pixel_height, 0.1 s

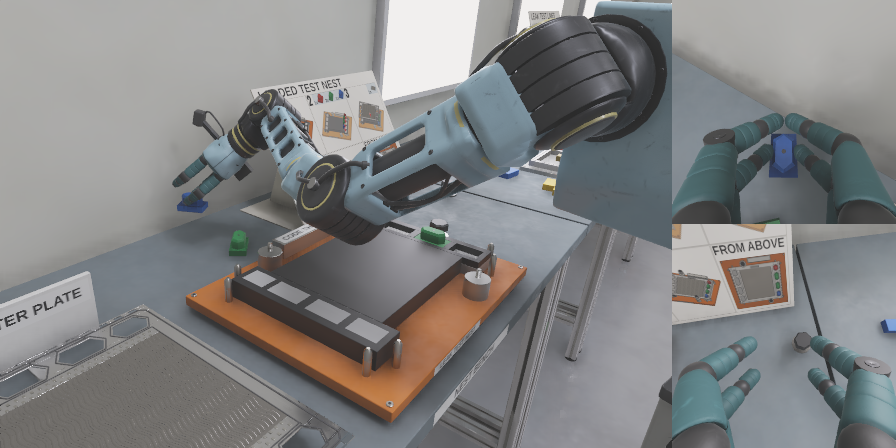R 308 298 1122, -44 76 47, 73 0 69, 50, tips 19 -33 131, 19 33 131, -19 33 131, -19 -33 131. L -259 347 897, -75 66 8, 10 -1 99, 0, tips 19 8 129, 19 -8 128, -19 -18 131, -19 17 131. Base. Camera 449, 2 41 91, 100 -4 0

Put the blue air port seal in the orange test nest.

R468141152500500500501t500500500i500500500m500500500r500500500 L185173131500500500501t500499500i500501500m500510497r500490497 B500500500
